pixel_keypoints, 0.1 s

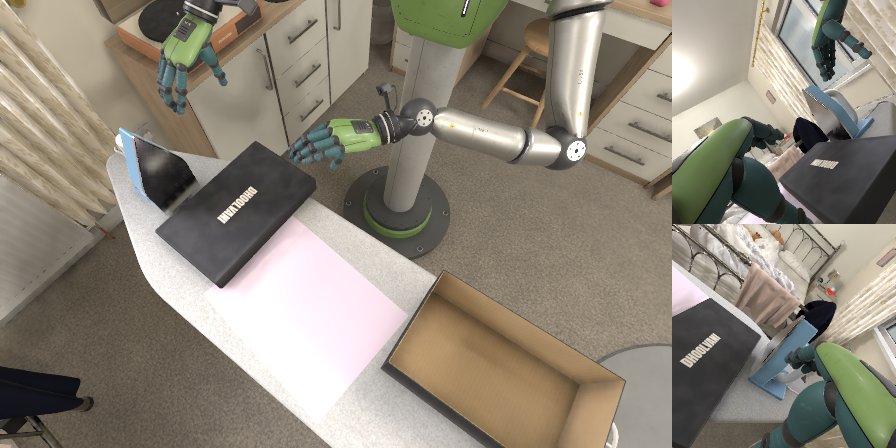R -277 -268 718, -5 56 83, -60 65 -47, 96, tips 15 -12 123, 21 106 124, 4 106 125, -12 106 122, -28 104 102. L -43 -137 724, -67 52 53, 68 13 72, 96, tips 15 12 123, 21 -104 125, 4 -106 125, -12 -107 121, -28 -104 102. Camera 1588, -2 -46 -89

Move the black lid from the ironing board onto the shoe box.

R347217500385286498344324502t500500500i500500500m500500500r500501500l500501500 L515338529487404509457379522t500485501i500511500m500512500r500512500l500508504
